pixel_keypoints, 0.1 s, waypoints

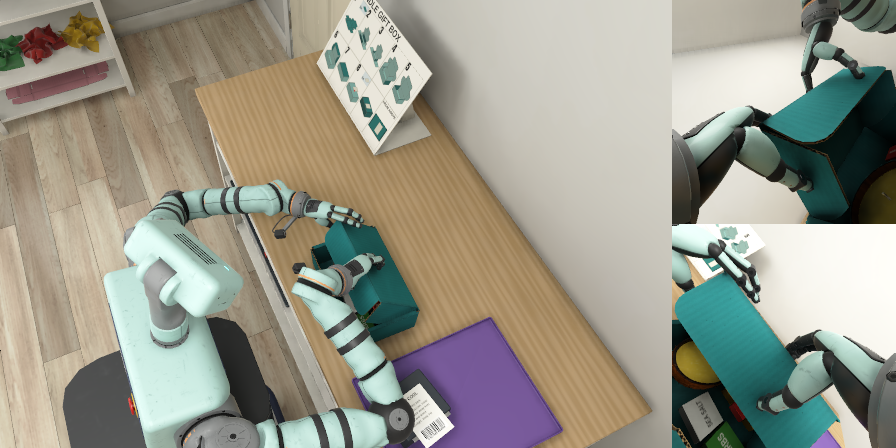R 63 114 1331, 23 36 91, 75 -66 7, 62, tips 13 1 104, 18 76 105, 4 76 105. L 32 8 1414, 83 48 29, -44 24 86, 74, tips 12 3 105, 18 -84 106, 3 -83 105. Base. Camera 2202, 1 -54 -84

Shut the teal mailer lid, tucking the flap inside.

R516551501514592501539558500t500503500i500500500m500500500 L470464499503508497521495501t502500501i500498500m500497500 B500500500
